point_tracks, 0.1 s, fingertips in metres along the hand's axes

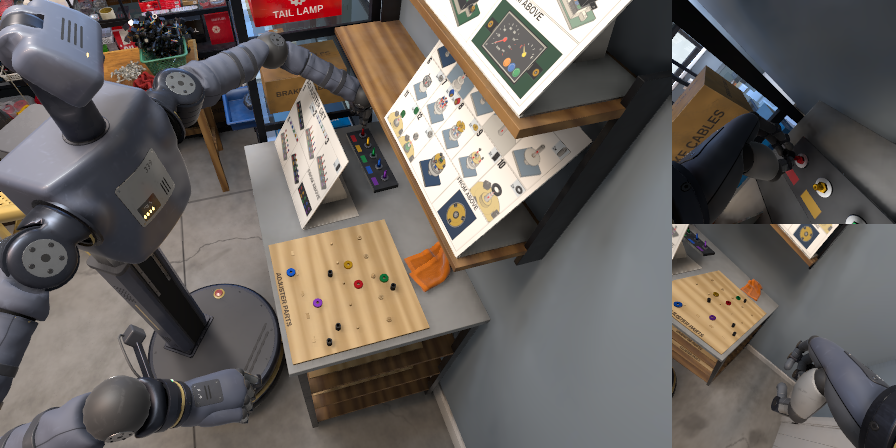R -173 294 689, 1 58 81, 93 -31 21, 11, tips 17 28 107, 17 66 108, 6 43 74, -10 40 66, -21 39 60. L 101 -367 1494, 1 59 81, 0 81 -59, 6, tips 15 -37 124, 24 -58 125, 6 -58 125, -10 -43 56, -22 -42 51. Base. Camera 1082, -1 -58 -81
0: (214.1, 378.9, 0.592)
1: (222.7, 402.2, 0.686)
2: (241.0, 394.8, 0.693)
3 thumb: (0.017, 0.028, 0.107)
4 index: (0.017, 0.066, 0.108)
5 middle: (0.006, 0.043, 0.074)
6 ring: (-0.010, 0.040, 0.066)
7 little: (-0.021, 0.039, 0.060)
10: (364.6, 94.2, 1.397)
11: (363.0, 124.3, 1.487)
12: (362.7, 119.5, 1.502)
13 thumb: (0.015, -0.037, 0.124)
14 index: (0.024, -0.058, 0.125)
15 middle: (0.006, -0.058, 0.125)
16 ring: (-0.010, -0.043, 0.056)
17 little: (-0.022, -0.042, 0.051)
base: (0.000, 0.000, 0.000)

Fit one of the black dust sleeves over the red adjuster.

0: (214.0, 379.1, 0.592)
1: (222.5, 402.5, 0.686)
2: (241.0, 395.0, 0.693)
5 middle: (0.006, 0.043, 0.073)
7 little: (-0.021, 0.039, 0.059)
10: (364.5, 94.2, 1.397)
11: (362.9, 123.7, 1.488)
12: (362.7, 120.1, 1.500)
13 thumb: (0.015, -0.044, 0.122)
14 index: (0.023, -0.055, 0.124)
15 middle: (0.006, -0.053, 0.124)
